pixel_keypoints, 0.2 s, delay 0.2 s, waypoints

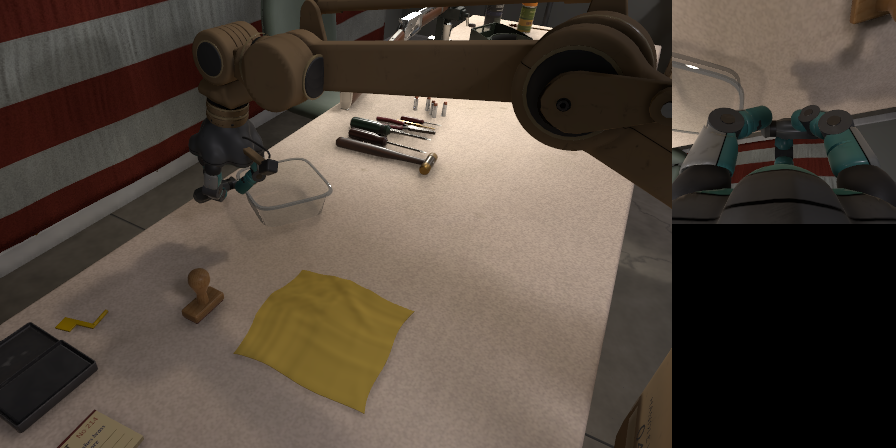R -177 -64 800, -17 75 64, -95 5 -30, 27, tips 0 -25 118, 17 10 116, -23 13 119. Camera 1297, 3 -80 -60

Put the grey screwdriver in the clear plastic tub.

R429310591433403580415404586t500506497i497498498m512491491
